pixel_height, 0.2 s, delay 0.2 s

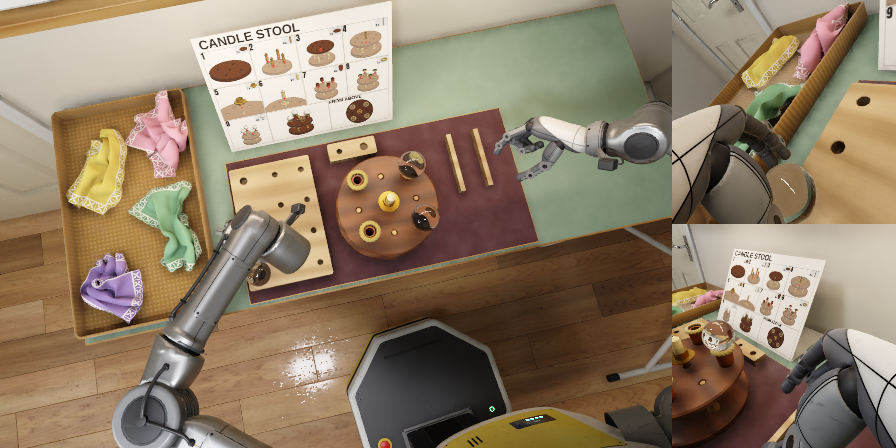R 367 885 289, -46 82 -35, -61 0 79, 35, tips 13 16 134, 17 86 136, 7 47 80, -11 43 71. L -189 1006 146, 0 100 0, 95 0 -30, 71, tips 11 -7 134, 26 -94 135, 7 -95 135, -11 -43 71. Base. Camera 1087, 0 98 18, 100 0 0

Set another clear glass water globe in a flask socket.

R510161202t500500500i500500500m500500500r500500500 L251238075500500500501t500501500i500500500m500500500r500500499 B500500500
